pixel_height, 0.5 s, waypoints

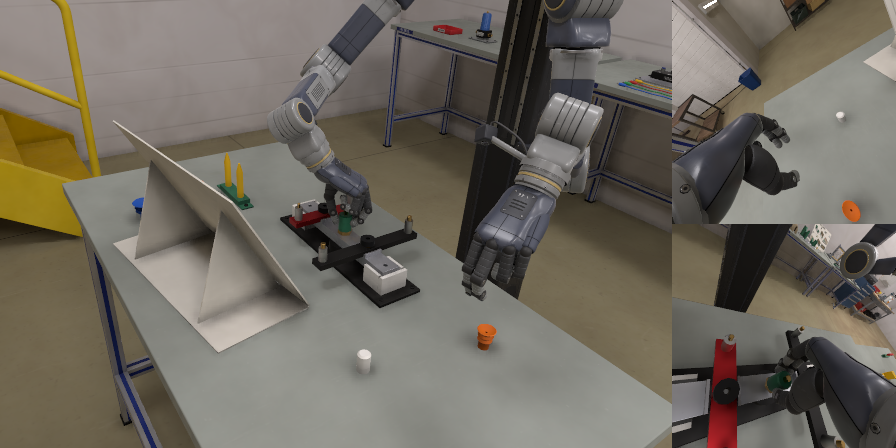R 46 549 983, 0 100 0, 100 0 -3, 19, tips 14 28 124, 24 62 126, 6 62 125, -10 40 60, -21 39 54. L 233 440 626, 0 100 0, 68 0 74, 44, tips 15 -17 124, 23 -76 126, 6 -76 125, -10 -40 66, -21 -39 59. Base. Camera 635, 2 50 87, 100 -5 0

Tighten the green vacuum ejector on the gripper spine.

R345217085500632500485t505521493i498488496m500491496r499502496l500501498 L487279195500500500501t500499500i500500500m500499500r500500500l500500499 B500500500
